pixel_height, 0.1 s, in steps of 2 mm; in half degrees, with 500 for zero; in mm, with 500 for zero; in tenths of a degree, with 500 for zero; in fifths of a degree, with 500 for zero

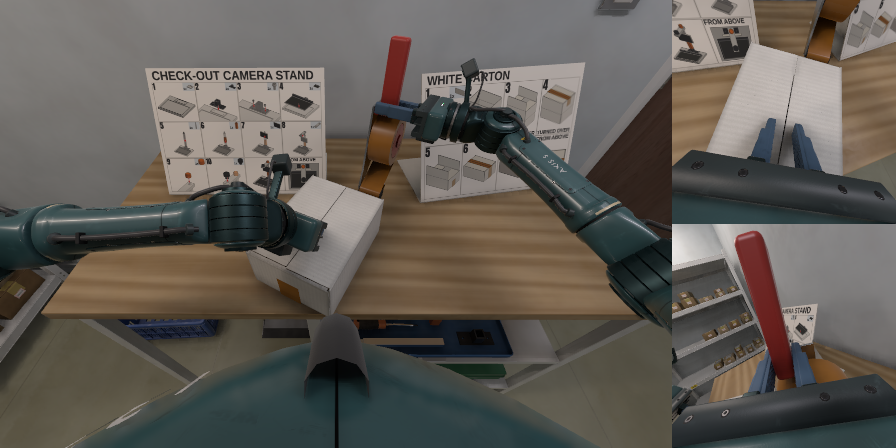R 95 253 539, -89 0 45, 45 13 89, 22. L -47 388 341, 30 74 60, 89 0 -45, 24. Base. Head 0 48. Camera 1358, 0 74 67, 100 0 0

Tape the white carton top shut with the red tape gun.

R373107545489500505478 L310228483499500500499
